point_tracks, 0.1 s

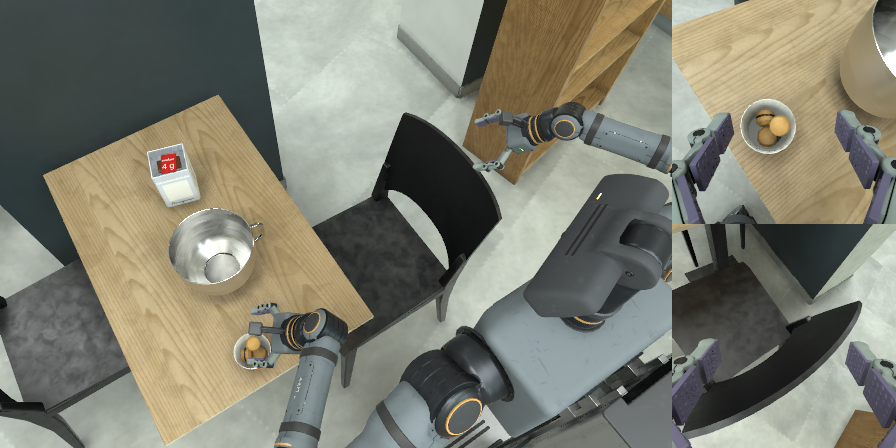R 341 -191 1340, -69 13 71, 11 -96 28, 106. L -172 238 1168, -67 19 72, 3 -96 28, 90. Camera 2050, -1 -49 -87
0: (520.9, 132.6, 1.255)
1: (474.0, 168.7, 1.322)
2: (475.8, 121.3, 1.357)
10: (288.4, 332.5, 1.082)
11: (255.7, 309.1, 1.183)
12: (252.2, 361.9, 1.153)

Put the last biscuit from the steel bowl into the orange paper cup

done
